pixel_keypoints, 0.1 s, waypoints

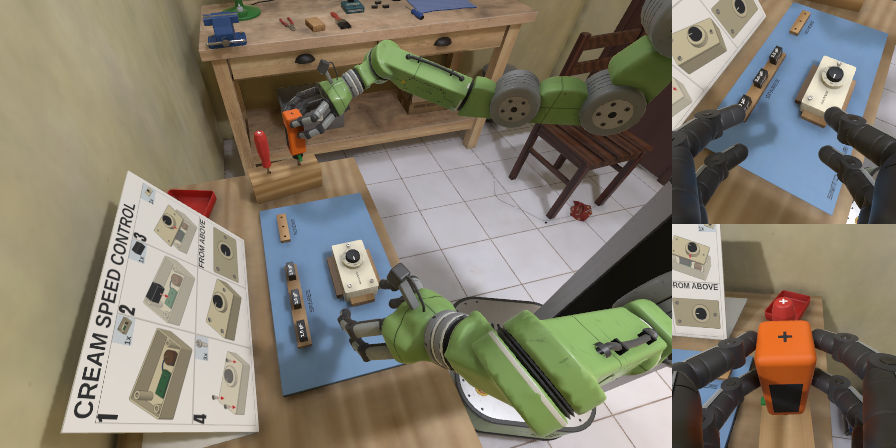R -99 -249 805, -84 53 12, -37 -71 60, 37, tips 18 -25 146, 18 28 147, -18 28 147, -18 -26 147. L 55 130 498, -43 4 90, 78 -49 39, 62, tips 18 39 147, 18 -39 147, -18 -39 147, -18 39 147. Base. Camera 655, -2 -64 -77

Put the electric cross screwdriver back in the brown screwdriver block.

R500305499463358496456337502t500499500i500501500m500501500r500500500 L589657499550609492520645507t500491498i500514498m500514498r500486498 B500499500
